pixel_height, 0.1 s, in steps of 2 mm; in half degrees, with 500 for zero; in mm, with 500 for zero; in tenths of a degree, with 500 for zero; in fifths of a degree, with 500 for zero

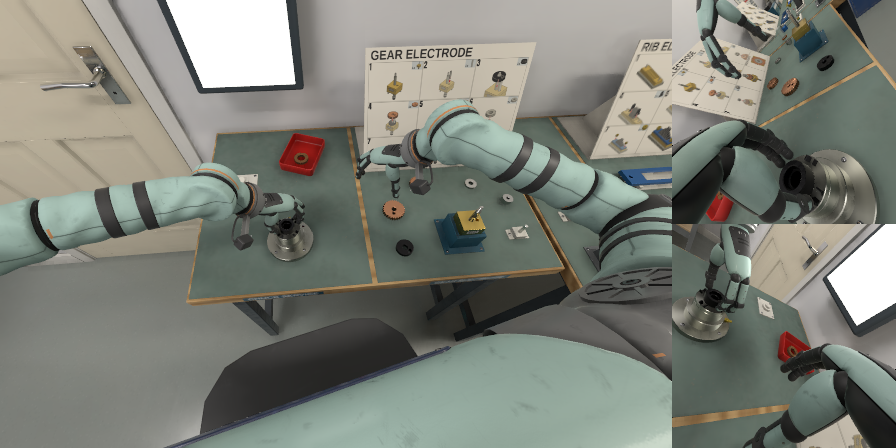R 97 453 370, 0 100 0, -79 0 61, 76, tips 13 -5 105, 20 84 105, 5 84 106. L -100 525 309, 1 100 0, -81 1 -58, 40, tips 13 -13 104, 20 -66 106, 6 -66 105. Base. Head -17 56. Camera 1426, 1 86 51, 100 -2 0

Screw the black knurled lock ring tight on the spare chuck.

R377182486500500500501m500501500 L286223451501450499501t500499500i501500500m500500500 B500500500 E501500
